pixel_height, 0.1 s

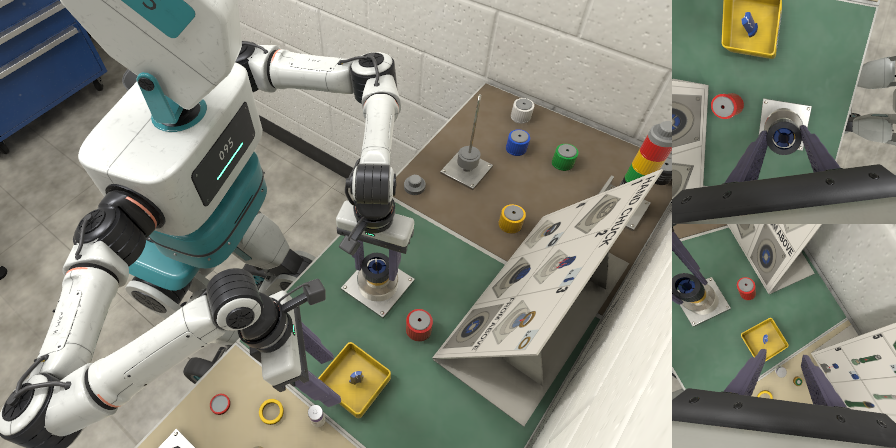R -80 819 290, 37 93 -7, 17 -14 -98, 64. L 8 894 534, 0 100 1, -92 0 38, 58. Camera 970, -7 81 58, 100 8 0

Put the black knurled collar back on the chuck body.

R326376151 L376269067500500500490
